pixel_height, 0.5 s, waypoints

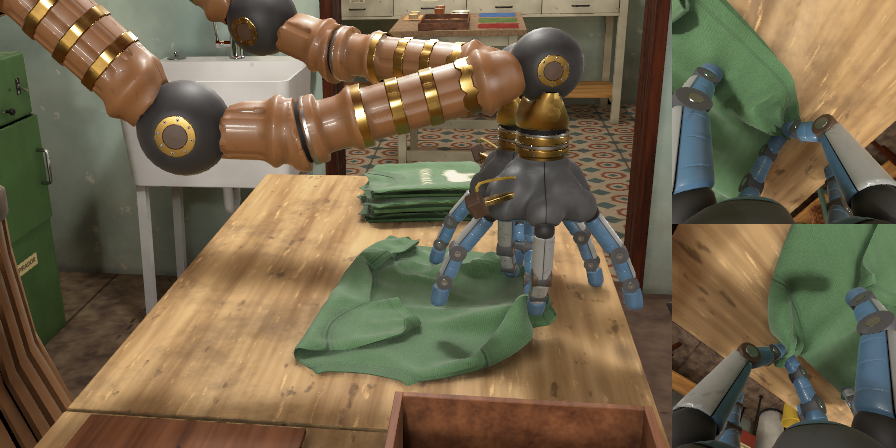R 229 441 944, 0 100 0, 12 0 99, 0, tips 0 -11 179, 116 0 177, 0 9 179, -116 0 177. L 243 483 1142, 0 100 1, 41 0 91, 0, tips 0 10 174, 116 0 177, -1 -10 174, -116 0 177. Camera 500, -1 34 94, 100 3 0

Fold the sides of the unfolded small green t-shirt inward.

R524275085500500500499t500527481i501500500m500462470r500500500 L510245047498497496499t500483489i499500500m500526481r500500500
